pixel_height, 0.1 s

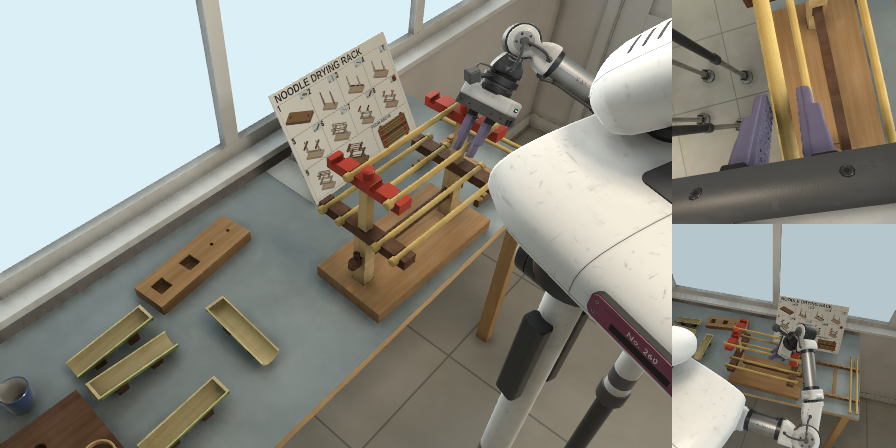R 256 771 950, -41 82 -40, -70 0 72, 22. Base. Camera 1100, 0 72 69, 100 0 0

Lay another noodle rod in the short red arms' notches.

R466143337 B500500500
